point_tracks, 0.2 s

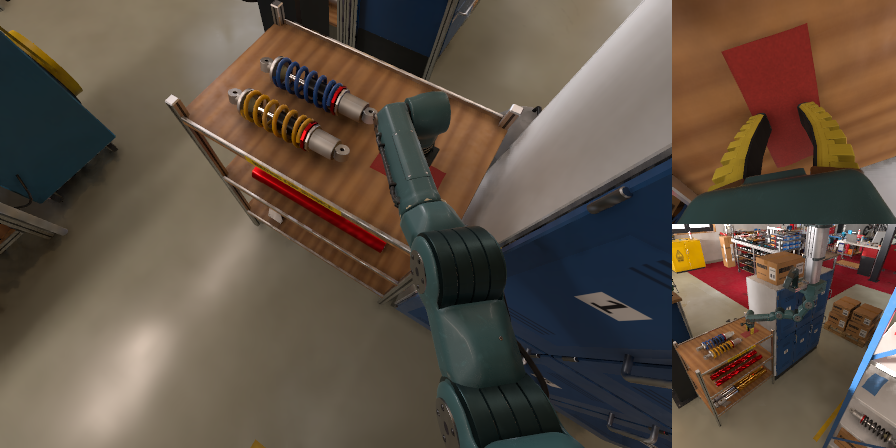R 183 -138 740, 9 24 97, 54 -83 16, 40. Base. Camera 1492, 0 -36 -93
0: (415.0, 145.6, 0.624)
1: (400.6, 178.4, 0.735)
2: (412.3, 159.7, 0.745)
base: (0.000, 0.000, 0.000)

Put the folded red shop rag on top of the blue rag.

0: (414.3, 147.9, 0.623)
1: (399.3, 181.4, 0.733)
2: (410.7, 163.0, 0.744)
